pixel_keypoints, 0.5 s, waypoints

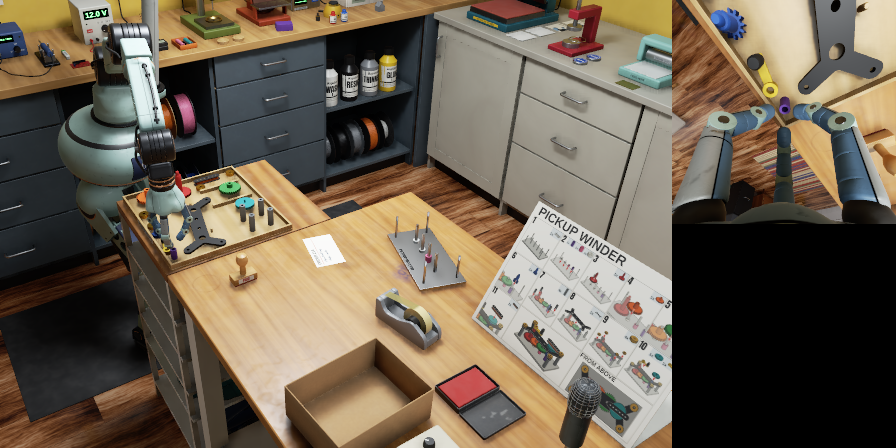R -406 34 1649, -1 83 56, 89 26 -37, 26, tips 0 -21 146, 18 10 147, -18 11 147. Base. Camera 1824, 1 -83 -56

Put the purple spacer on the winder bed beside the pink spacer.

R331474511329531511346539509t500500500i500500500m500501500 B500500500
